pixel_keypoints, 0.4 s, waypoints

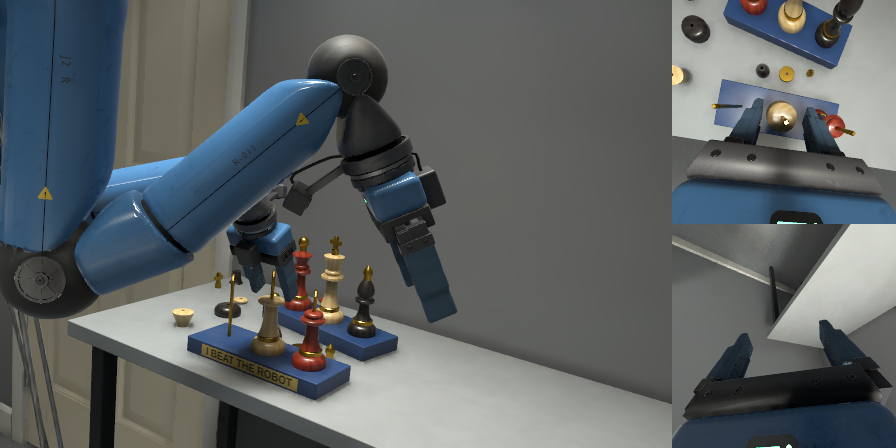R 91 64 686, 36 90 25, -10 -23 97, 94. L -102 103 1120, 16 81 57, 85 18 -49, 56. Base. Camera 467, 10 -98 -19

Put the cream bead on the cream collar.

R548431500 L422454505457551505420536504 B500500500
